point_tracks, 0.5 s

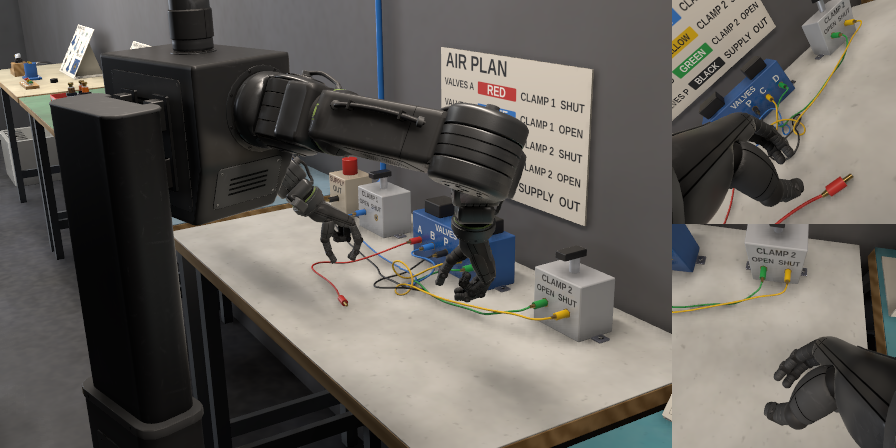R 184 99 1363, -57 65 51, 81 53 24, 24, tips 13 21 105, 20 58 106, 6 58 105, -8 34 56, -18 33 50. L 13 64 1688, 11 97 23, -95 17 -26, 25, tips 13 -21 104, 19 -58 105, 5 -58 105, -9 -34 56, -18 -33 50. Base. Camera 688, -5 -95 -32
0: (500.2, 237.1, 1.302)
1: (439.1, 277.9, 1.358)
2: (460.8, 292.2, 1.368)
3: (0.013, 0.021, 0.105)
4: (0.020, 0.058, 0.106)
5: (0.006, 0.058, 0.105)
6: (-0.008, 0.034, 0.056)
7: (-0.018, 0.033, 0.050)
10: (335.1, 196.0, 1.661)
11: (330.8, 257.1, 1.682)
12: (352.2, 253.1, 1.694)
13: (0.013, -0.021, 0.104)
14: (0.019, -0.058, 0.105)
15: (0.005, -0.058, 0.105)
16: (-0.009, -0.034, 0.056)
17: (-0.018, -0.033, 0.050)
base: (0.000, 0.000, 0.000)

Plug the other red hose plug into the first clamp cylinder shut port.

0: (503.3, 236.6, 1.312)
1: (442.3, 277.1, 1.367)
2: (463.8, 291.5, 1.377)
10: (338.6, 196.6, 1.670)
11: (333.9, 257.4, 1.691)
12: (355.2, 253.6, 1.703)
13: (0.013, -0.020, 0.104)
16: (-0.009, -0.034, 0.055)
base: (-0.016, -0.005, 0.000)
